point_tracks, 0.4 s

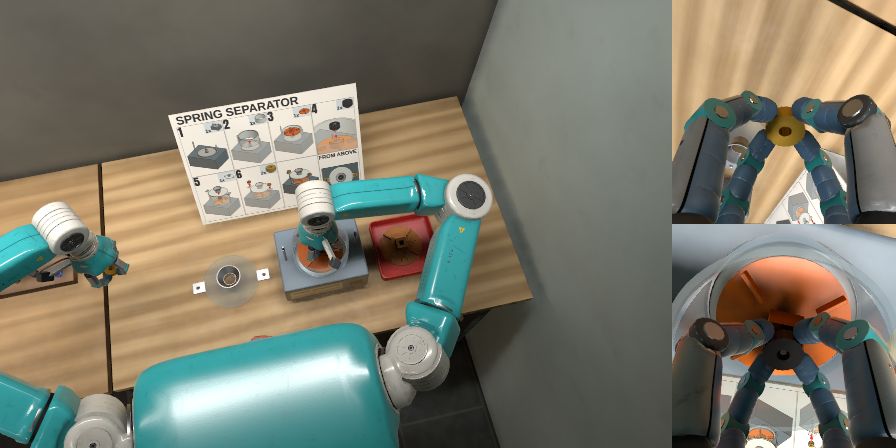R -37 48 1201, 1 40 92, -94 -32 15, 22, tips 0 -18 123, 18 0 122, 0 17 122, -17 0 123. L -463 93 1105, 1 40 92, -99 -15 7, 20, tips 0 16 122, 15 0 122, 0 -17 122, -18 0 122. Base. Camera 1246, -1 -40 -92
0: (316.2, 222.9, 1.091)
1: (327.2, 247.6, 1.197)
2: (309.8, 241.5, 1.204)
3: (0.000, -0.018, 0.123)
4: (0.018, 0.000, 0.122)
5: (0.000, 0.017, 0.122)
6: (-0.017, 0.000, 0.123)
10: (84.0, 247.3, 0.995)
11: (100.0, 266.9, 1.107)
12: (118.7, 269.9, 1.104)
13: (0.000, 0.016, 0.122)
14: (0.015, 0.000, 0.122)
15: (0.000, -0.017, 0.122)
16: (-0.018, 0.000, 0.122)
base: (0.000, 0.000, 0.000)

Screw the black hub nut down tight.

0: (316.1, 223.0, 1.091)
1: (323.7, 246.6, 1.199)
2: (313.1, 242.8, 1.203)
3: (0.000, -0.003, 0.115)
4: (-0.003, 0.000, 0.111)
5: (0.000, -0.004, 0.110)
6: (0.005, 0.000, 0.111)
10: (83.9, 247.3, 0.995)
11: (103.4, 267.5, 1.106)
12: (115.2, 269.4, 1.104)
13: (0.000, 0.000, 0.113)
14: (-0.005, -0.005, 0.110)
15: (0.002, 0.007, 0.108)
16: (0.003, -0.005, 0.111)
